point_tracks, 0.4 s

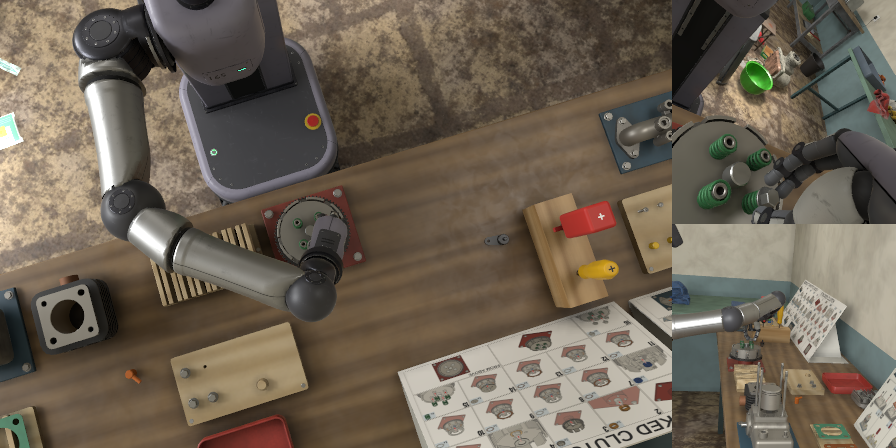R -19 23 1009, 1 11 99, 27 -96 11, 16, tips 12 25 104, 20 53 105, 5 54 105, -9 34 55. Base. Camera 1122, 0 -11 -99
0: (321.6, 229.2, 0.890)
1: (320.7, 246.8, 1.007)
2: (326.5, 226.2, 1.011)
3: (0.012, 0.025, 0.104)
4: (0.020, 0.053, 0.105)
5: (0.005, 0.054, 0.105)
6: (-0.009, 0.034, 0.055)
base: (0.000, 0.000, 0.000)

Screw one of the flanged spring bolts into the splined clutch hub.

0: (322.9, 228.5, 0.890)
1: (323.9, 243.8, 1.007)
2: (324.3, 228.0, 1.010)
3: (0.012, 0.026, 0.104)
4: (0.020, 0.046, 0.105)
5: (0.005, 0.051, 0.105)
6: (-0.008, 0.034, 0.055)
